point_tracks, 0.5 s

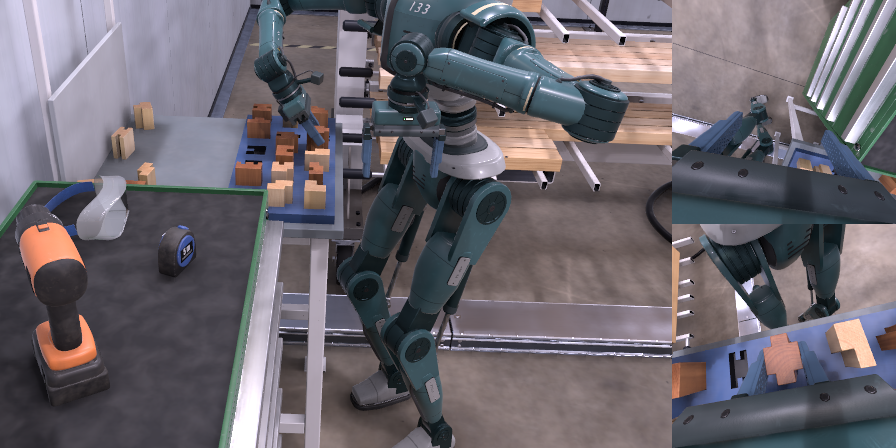R -42 -216 1814, 53 73 43, -1 52 -86, 39. L 114 -97 1310, -5 85 52, -100 0 -9, 110. Base. Camera 825, 4 -85 -52
0: (290.6, 95.7, 1.762)
1: (318.3, 130.0, 1.839)
2: (317.7, 140.1, 1.788)
10: (405.7, 104.9, 1.247)
11: (362.8, 168.2, 1.304)
12: (435.5, 168.5, 1.316)
base: (0.000, 0.000, 0.000)

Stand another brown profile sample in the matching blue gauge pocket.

0: (290.9, 97.5, 1.764)
1: (318.5, 132.1, 1.840)
2: (317.9, 141.4, 1.793)
10: (405.6, 104.8, 1.247)
11: (362.7, 168.2, 1.304)
12: (435.3, 168.5, 1.316)
